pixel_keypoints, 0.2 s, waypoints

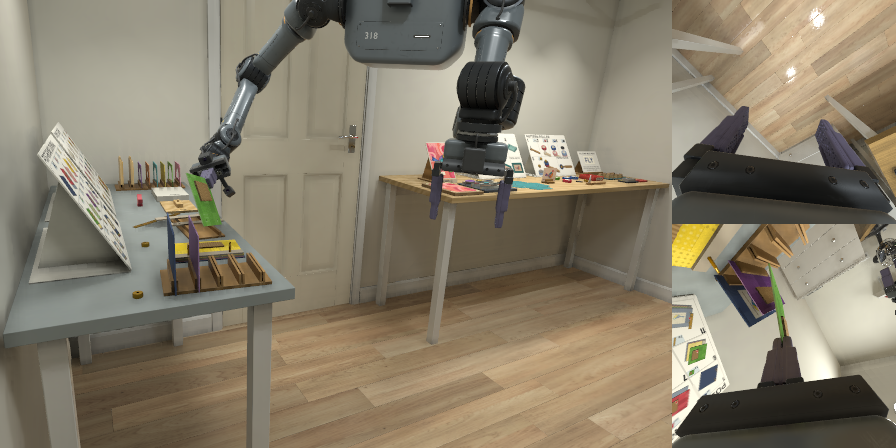R -320 -103 1097, 15 43 -89, 95 -31 2, 1. L 218 -15 740, -6 96 27, 95 14 -28, 94. Base. Camera 397, 6 -96 -27

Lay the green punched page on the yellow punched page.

R382415515371435513376432512 L638378500663492500594479500 B500500500
